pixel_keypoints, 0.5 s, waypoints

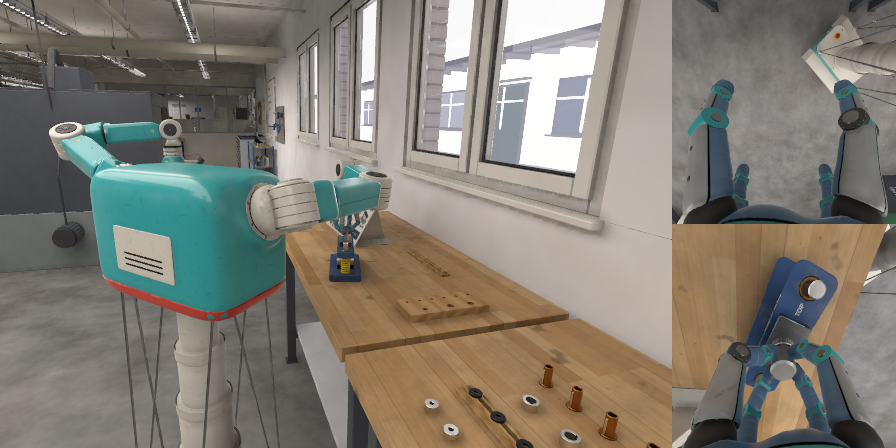R 34 23 1373, -3 97 24, -94 -11 33, 17, tips 0 -16 122, 15 0 122, 0 15 122, -16 0 121. L -558 -112 1360, -1 97 26, 87 14 -47, 126, tips 0 73 123, 73 0 123, 0 -73 123, -73 0 123. Base. Camera 529, 1 -97 -26

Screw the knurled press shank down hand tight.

R510458500515509499503507502t500497500i504500500m500503500r496500500 L338400500 B500500500
